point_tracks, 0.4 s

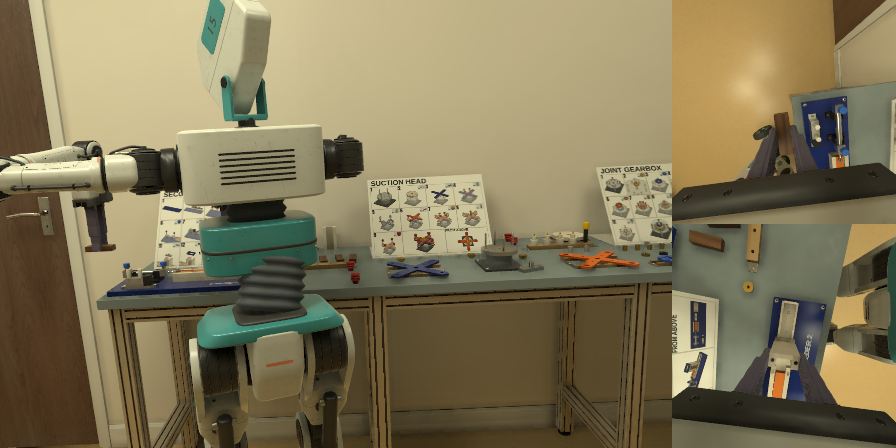R -322 57 1490, 8 98 19, -1 19 -98, 50. L -657 61 1341, 5 98 18, 1 -18 98, 24. Base. Camera 434, -5 -98 -18
0: (226.3, 203.1, 1.468)
1: (233.3, 238.9, 1.524)
2: (228.2, 243.9, 1.456)
10: (93.1, 202.2, 1.319)
11: (102.9, 243.1, 1.363)
12: (95.2, 246.7, 1.319)
base: (0.000, 0.000, 0.000)

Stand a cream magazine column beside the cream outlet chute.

0: (226.3, 204.4, 1.468)
1: (233.0, 240.5, 1.520)
2: (228.7, 244.9, 1.462)
10: (93.1, 202.2, 1.319)
11: (100.9, 244.1, 1.351)
12: (97.3, 245.7, 1.331)
